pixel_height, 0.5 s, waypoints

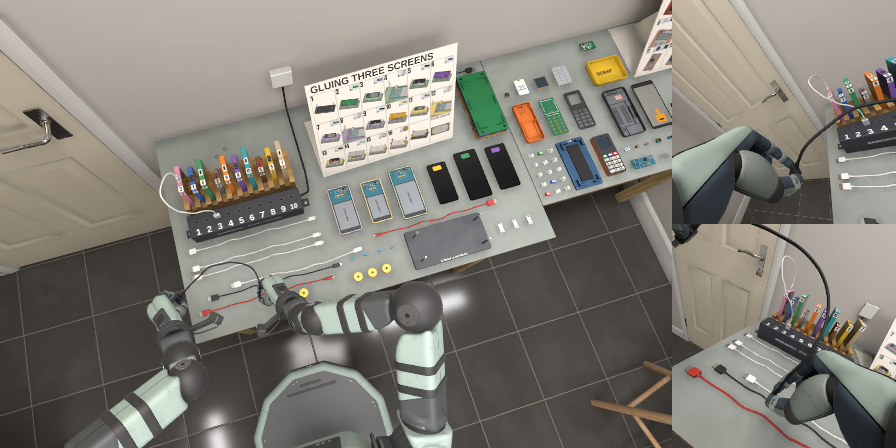R -165 1144 123, -46 88 -13, -28 0 96, 1, tips 13 30 104, 13 49 106, 6 38 53, -8 36 47. L -333 1013 98, 0 94 33, 77 21 -60, 5, tips 13 -26 104, 13 -50 105, 5 -38 53, -8 -36 47. Base. Camera 1253, 2 96 26, 100 -2 0

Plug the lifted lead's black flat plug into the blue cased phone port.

R269272142504500485499t500508497i501492497m500500500r500500500 L180283174538446480495t501490497i501509497m500500500r500501501 B500500500
